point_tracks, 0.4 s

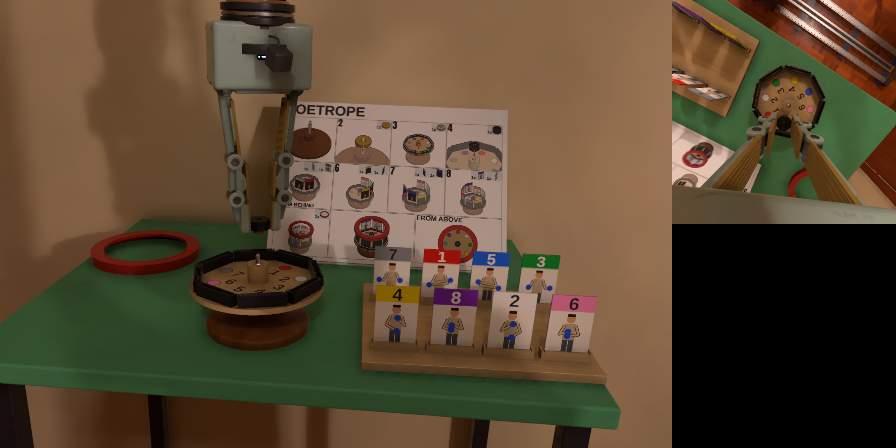R -103 -17 783, -4 95 32, -95 6 -30, 27. Camera 377, 3 -95 -30
0: (257.5, 120.5, 0.746)
1: (275.1, 209.4, 0.790)
2: (240.5, 211.4, 0.776)

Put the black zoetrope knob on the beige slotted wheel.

0: (256.1, 132.1, 0.724)
1: (271.9, 223.0, 0.768)
2: (241.1, 225.7, 0.752)
